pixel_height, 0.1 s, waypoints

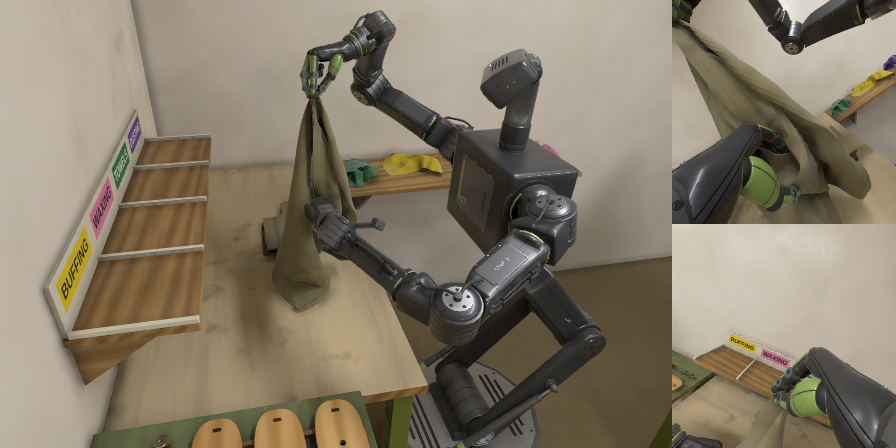R -49 302 1077, -32 85 -41, -89 -42 -19, 0, tips 14 39 126, 24 49 125, 7 52 128, -10 43 56, -22 42 51. L -24 629 1036, -13 81 57, 19 59 -79, 43, tips 15 -18 125, 24 -76 126, 6 -76 125, -10 -40 66, -22 -39 60. Base. Camera 844, 0 52 85, 100 -1 0

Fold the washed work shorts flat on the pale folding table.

R313091542500499500501t506543476i493481490m496476485r500500500l501499501 L325223218489500498499t500500500m500500500r500500499l500500499
